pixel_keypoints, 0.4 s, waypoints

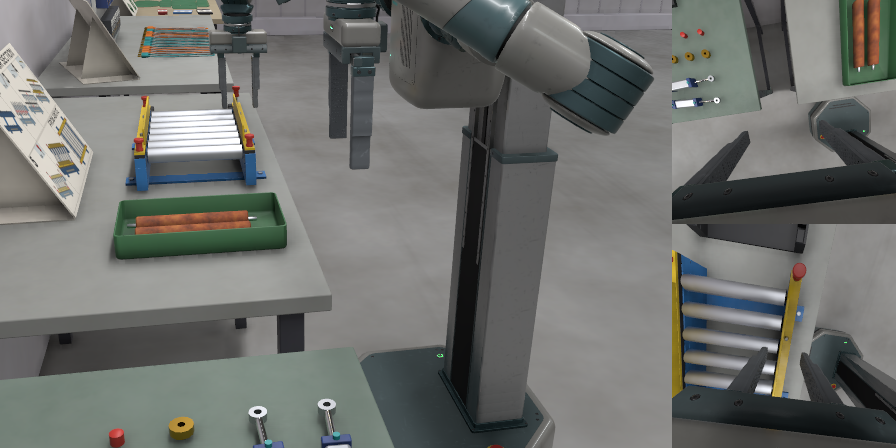R -227 -288 1767, -2 93 38, 98 -6 19, 60. L 16 -108 1000, -1 92 39, -19 -38 90, 128. Base. Camera 544, 1 -92 -39

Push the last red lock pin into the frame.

R398227573384299572415298571 L513244500500357500523404500 B500500500
